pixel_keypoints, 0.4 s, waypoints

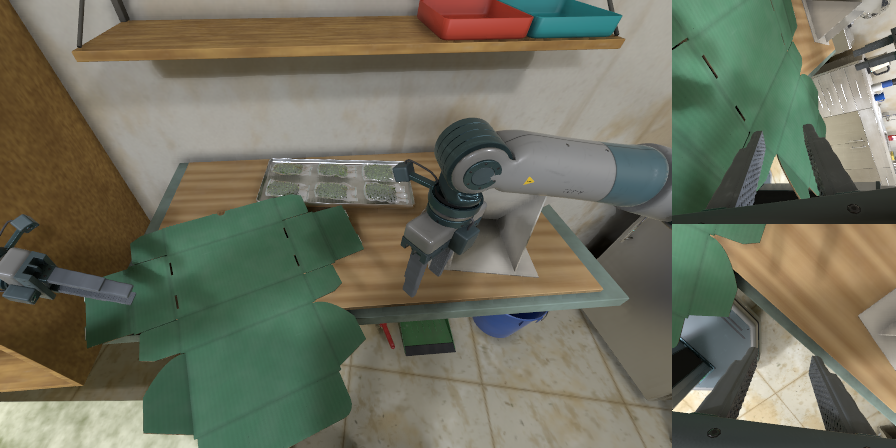R 160 98 541, 0 69 72, 79 -44 43, 61. L -401 133 566, 89 31 33, 44 -44 -79, 46. Base. Head 0 46. Camera 1436, 0 -69 -72

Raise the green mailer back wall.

R603513501 L193661472268639471280659459 B500500500
